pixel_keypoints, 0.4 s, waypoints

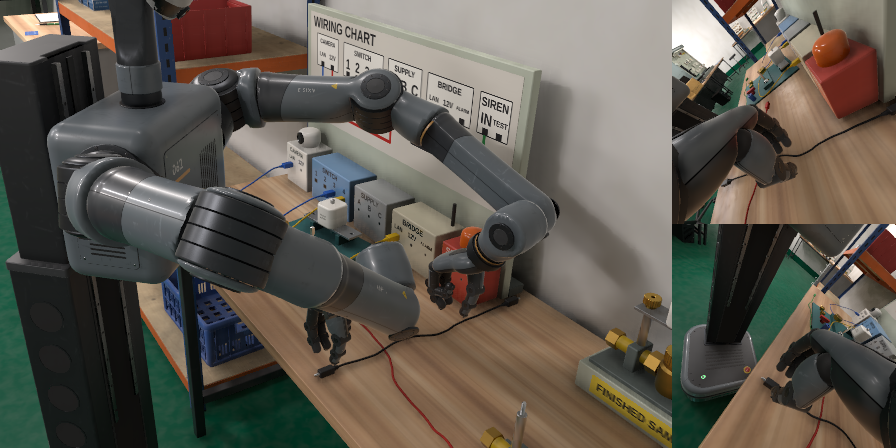R -14 205 1127, -5 90 42, -57 -38 73, 23, tips 17 27 123, 25 66 124, 6 66 124, -13 40 67. L 209 140 1213, -1 89 45, 68 34 -65, 24, tips 17 -26 124, 25 -67 125, 6 -67 125, -13 -40 66. Base. Camera 747, 2 -89 -45

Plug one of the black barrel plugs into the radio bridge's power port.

R495621525499723523484701526t500500500i500500500m500500500r500500500 L624528500628626499606608501t500500500i500499500m500500500r500500499 B500500500
